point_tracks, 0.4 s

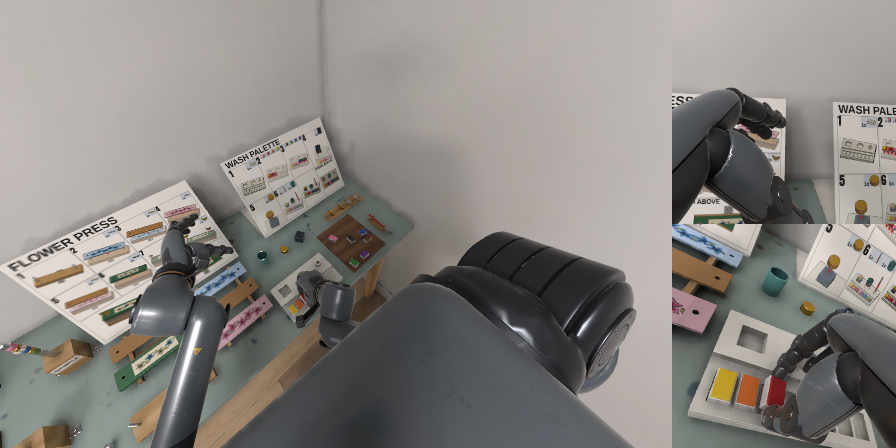R -90 220 710, -15 63 76, -48 -72 50, 13, tips 17 25 124, 25 66 125, 6 45 63, -14 43 57. L -305 28 561, 24 -18 95, 79 60 -8, 96, tips 17 13 122, 29 -106 123, 6 -107 125, -18 -107 121. Base. Camera 1535, 0 -61 -79
0: (308.2, 277.2, 0.619)
1: (308.0, 299.8, 0.702)
2: (303.4, 290.2, 0.718)
3: (0.017, 0.025, 0.124)
4: (0.025, 0.066, 0.125)
5: (0.006, 0.045, 0.063)
6: (-0.014, 0.043, 0.057)
10: (161.2, 248.9, 0.446)
11: (226.6, 249.3, 0.556)
12: (190.6, 220.1, 0.566)
13: (0.017, 0.013, 0.122)
14: (0.029, -0.106, 0.123)
15: (0.006, -0.107, 0.125)
16: (-0.018, -0.107, 0.121)
base: (0.000, 0.000, 0.000)

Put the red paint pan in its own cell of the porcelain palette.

0: (308.4, 278.5, 0.623)
1: (307.1, 298.8, 0.710)
2: (304.4, 293.1, 0.720)
3: (0.020, 0.037, 0.122)
4: (0.024, 0.055, 0.122)
5: (0.006, 0.044, 0.064)
6: (-0.013, 0.043, 0.057)
10: (161.2, 248.9, 0.446)
11: (226.7, 249.3, 0.556)
12: (190.7, 220.0, 0.566)
